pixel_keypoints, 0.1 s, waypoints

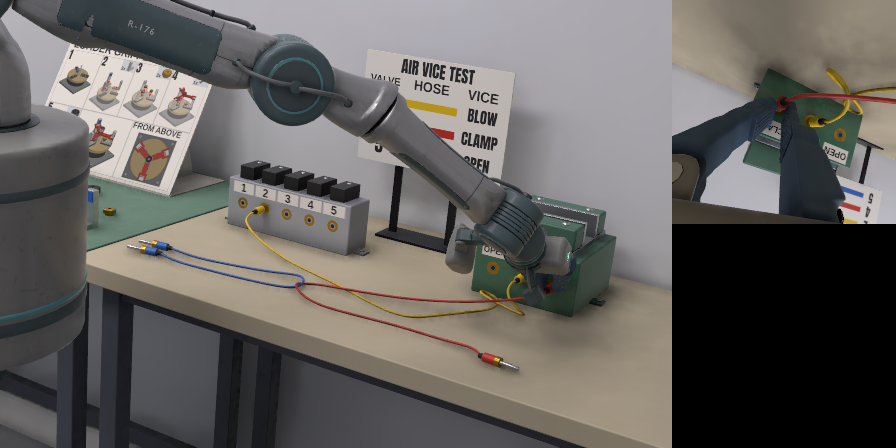R 338 90 1696, 38 37 85, -90 -7 44, 11. Camera 607, 9 -95 -29

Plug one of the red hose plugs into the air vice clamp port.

R691544501717583501700580500
